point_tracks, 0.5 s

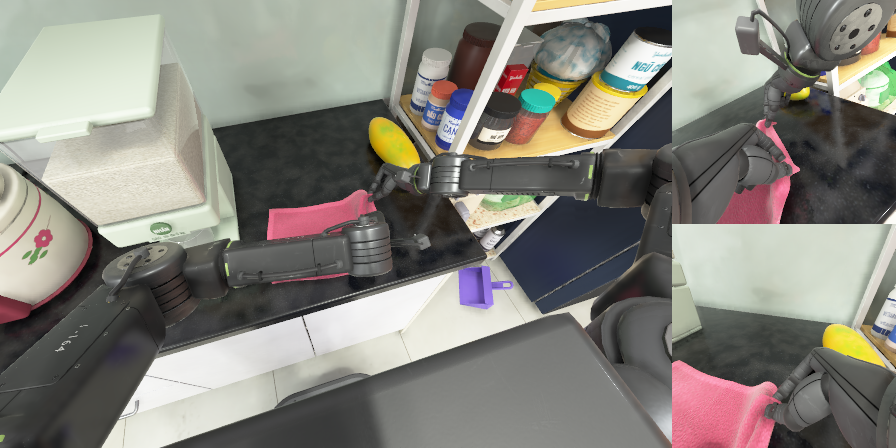R 84 -75 673, -58 53 62, -15 -82 56, 2, tips 15 22 105, 15 37 103, 5 37 53, -8 35 48, -18 35 43. L 102 35 596, 34 48 81, 15 82 -55, 0, tips 13 -45 103, 12 -60 106, 5 -38 55, -8 -34 48, -18 -34 43. Camera 577, 0 -56 -83
0: (407.3, 158.0, 0.598)
1: (371.2, 195.2, 0.667)
2: (369.2, 188.1, 0.680)
3: (0.015, 0.022, 0.105)
4: (0.015, 0.037, 0.103)
5: (0.005, 0.037, 0.053)
6: (-0.008, 0.035, 0.048)
7: (-0.018, 0.035, 0.043)
10: (369.3, 210.3, 0.499)
11: (384.2, 243.7, 0.590)
12: (381.9, 235.6, 0.601)
13: (0.013, -0.045, 0.103)
14: (0.012, -0.060, 0.106)
15: (0.005, -0.038, 0.055)
16: (-0.008, -0.034, 0.048)
17: (-0.018, -0.034, 0.043)

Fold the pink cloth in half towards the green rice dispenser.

0: (403.6, 155.3, 0.591)
1: (368.2, 193.1, 0.661)
2: (366.4, 186.7, 0.673)
3: (0.015, 0.049, 0.095)
4: (0.019, 0.017, 0.091)
5: (0.005, 0.038, 0.053)
6: (-0.008, 0.036, 0.047)
7: (-0.018, 0.036, 0.043)
10: (363.3, 209.7, 0.495)
11: (381.4, 243.0, 0.585)
12: (379.1, 234.9, 0.596)
13: (0.015, -0.061, 0.094)
14: (0.016, -0.036, 0.098)
15: (0.005, -0.038, 0.053)
16: (-0.009, -0.036, 0.046)
